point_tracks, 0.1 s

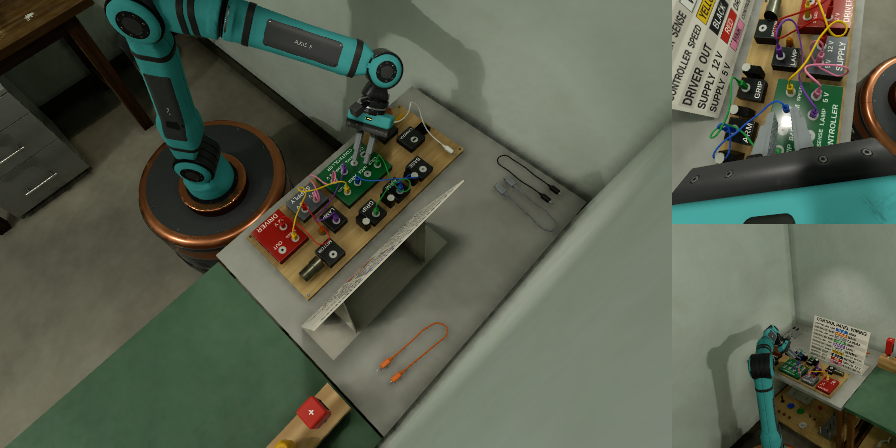R 67 -175 1093, -20 86 46, -92 -33 22, 20. Camera 1019, -7 -43 -90
0: (371.4, 110.7, 1.037)
1: (367.6, 158.3, 1.089)
2: (353.5, 153.8, 1.098)

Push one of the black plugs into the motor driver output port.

0: (371.8, 109.4, 1.035)
1: (367.9, 157.2, 1.086)
2: (353.7, 152.7, 1.095)
